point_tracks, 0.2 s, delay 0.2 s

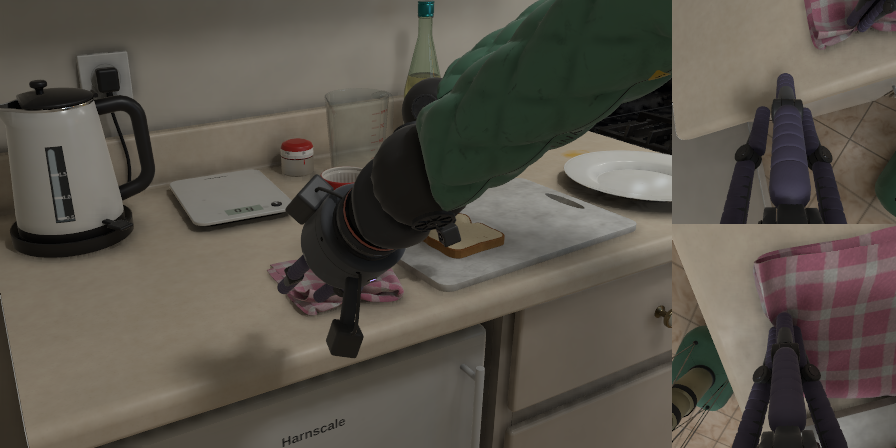R 17 81 895, -41 88 25, -67 -47 57, 5. L -30 56 730, -39 38 84, 84 -23 49, 32. Camera 443, -2 -92 -39
0: (388.9, 202.9, 0.864)
1: (355.3, 292.5, 0.887)
2: (341.6, 281.9, 0.902)
10: (353.5, 235.3, 0.630)
11: (326.9, 271.2, 0.743)
12: (283.5, 284.5, 0.718)

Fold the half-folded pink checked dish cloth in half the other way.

0: (389.5, 198.2, 0.861)
1: (355.4, 287.7, 0.885)
2: (343.5, 278.7, 0.898)
10: (353.3, 235.4, 0.630)
11: (326.7, 271.3, 0.743)
12: (283.3, 284.6, 0.718)
